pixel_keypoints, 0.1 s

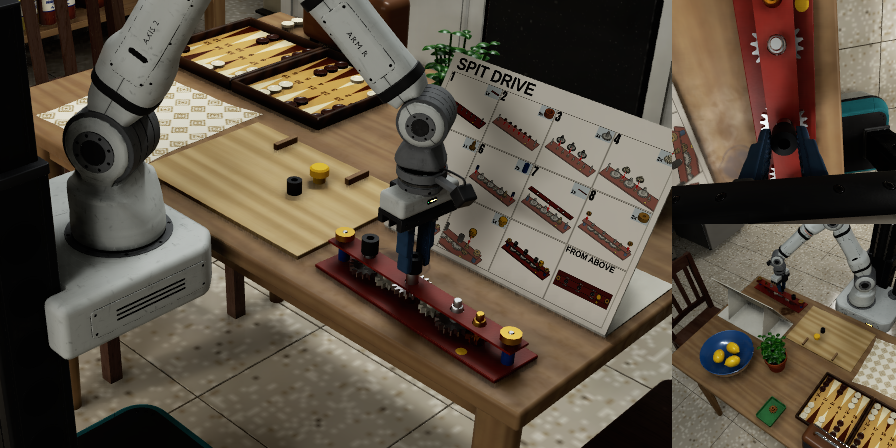R 111 51 1593, -4 86 50, -75 30 -58, 25. Base. Camera 920, 3 -86 -50

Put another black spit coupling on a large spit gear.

R583439499585544498567556501 B500500500
